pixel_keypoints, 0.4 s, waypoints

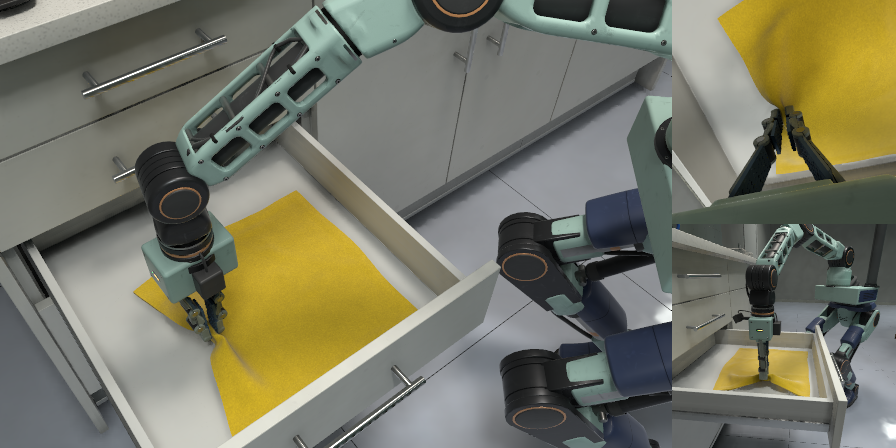R -177 139 906, -1 65 76, 78 -47 41, 8. Camera 1302, 0 -65 -76

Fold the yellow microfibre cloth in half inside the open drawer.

R370544491375631492390617490
